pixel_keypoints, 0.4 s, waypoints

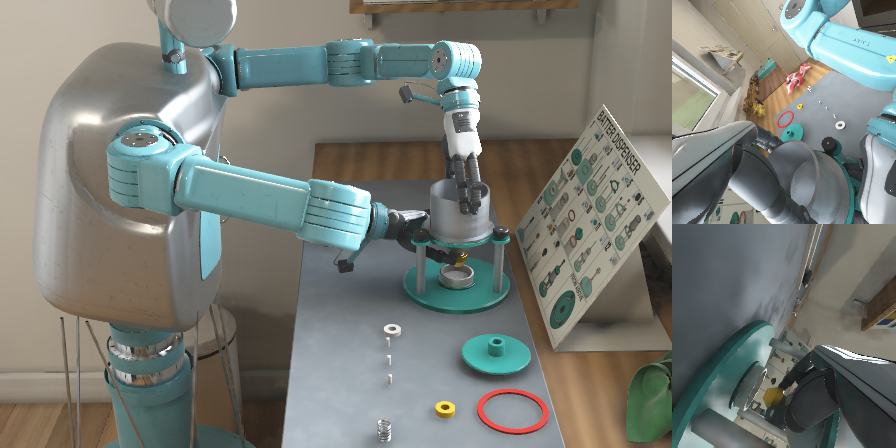R 206 51 1652, 83 51 -24, 48 -42 77, 15, tips 15 26 125, 15 67 126, 6 45 63. L 207 -53 1595, 3 89 45, -14 -44 88, 96, tips 15 12 123, 21 -106 124, 4 -103 126. Base. Camera 865, -3 -89 -45

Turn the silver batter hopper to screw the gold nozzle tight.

R559490499614546503618539496t502513497i501488497m500500500 L624352500592440488651464513t500507496i500488493m500492497 B500500500
